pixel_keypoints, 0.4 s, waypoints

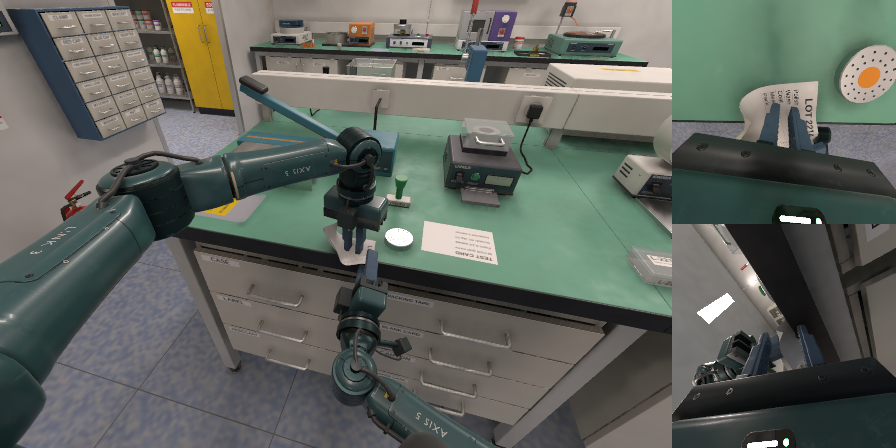R 61 77 564, 17 -67 72, -28 67 69, 38. L 36 45 601, 1 79 62, 89 27 -36, 14. Head 15 38. Camera 1268, 0 -79 -61

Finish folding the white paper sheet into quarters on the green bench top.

R523642502532553525528562481 L518465514522540513510533509
